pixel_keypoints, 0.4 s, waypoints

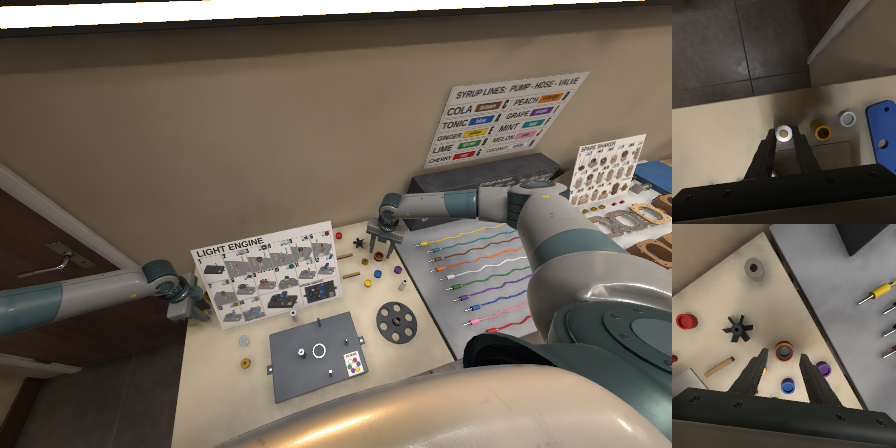R 178 113 904, 0 65 76, 91 31 -27, 58. L -442 300 757, 0 64 77, -27 -74 62, 28. Base. Camera 811, 0 -64 -76

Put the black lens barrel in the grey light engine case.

R548513499534535499552545500 L333641349358650367356670370 B501500500
